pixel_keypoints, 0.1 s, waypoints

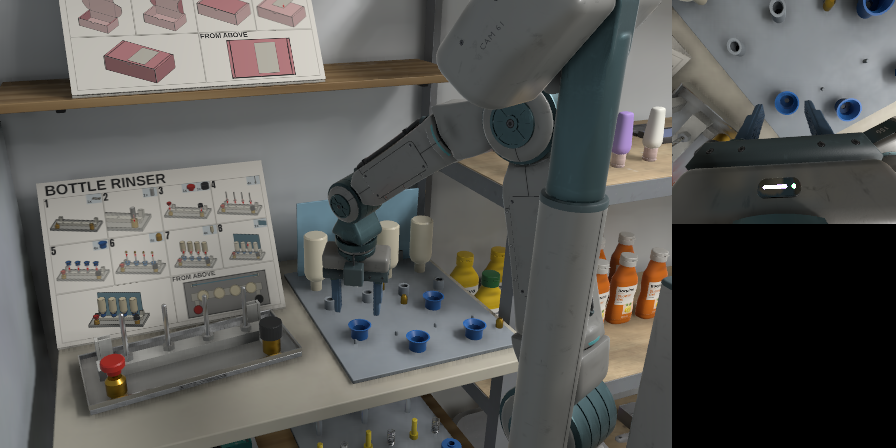R 38 145 1126, 3 84 54, 99 7 -16, 58. Base. Camera 633, 0 -93 -38

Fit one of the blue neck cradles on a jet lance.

R521539501501620501544625501 B500500500
